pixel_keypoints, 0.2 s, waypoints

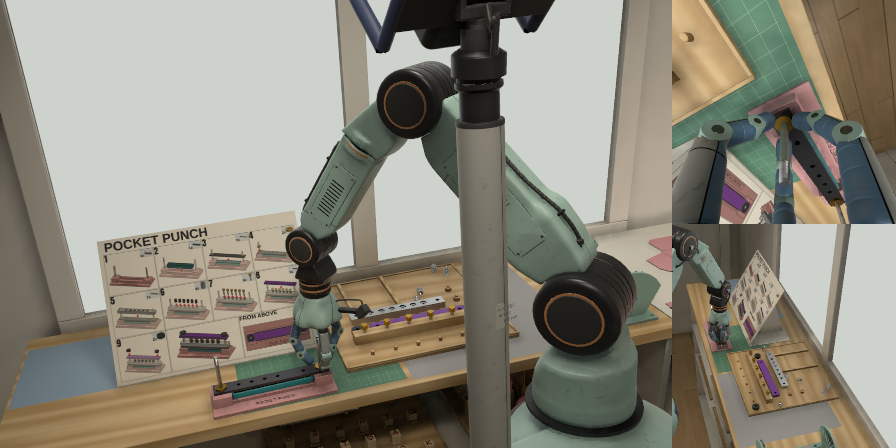R -30 264 1283, 5 92 39, -69 31 -65, 23, tips 0 -19 146, 16 9 146, -18 11 146. Base. Camera 787, -7 -92 -38

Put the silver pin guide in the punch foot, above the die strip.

R484600502495672504479690500t500499500i502501500m500500500 B500500500
